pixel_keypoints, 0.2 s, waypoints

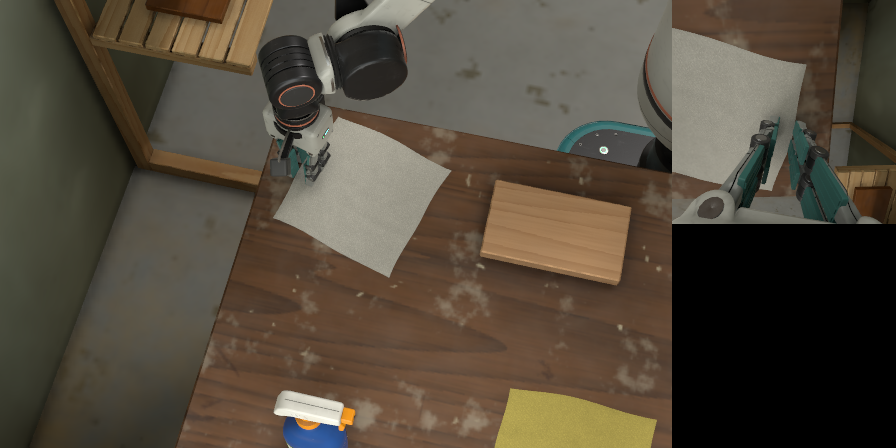R -45 -92 1516, 5 40 91, -87 -43 24, 21. Camera 1368, -5 -41 -91

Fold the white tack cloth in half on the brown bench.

R462350503
